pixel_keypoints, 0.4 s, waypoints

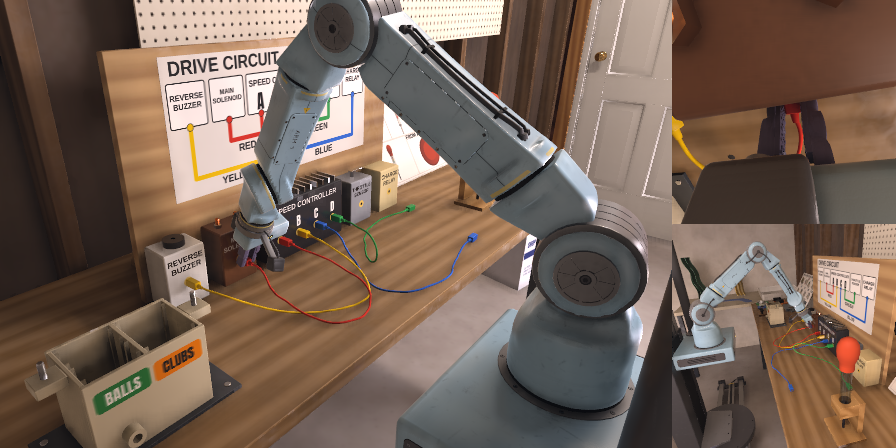R -180 69 989, -32 71 63, 66 -31 69, 13. Camera 523, 0 -91 -41

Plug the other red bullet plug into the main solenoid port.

R421485501398557496416545505
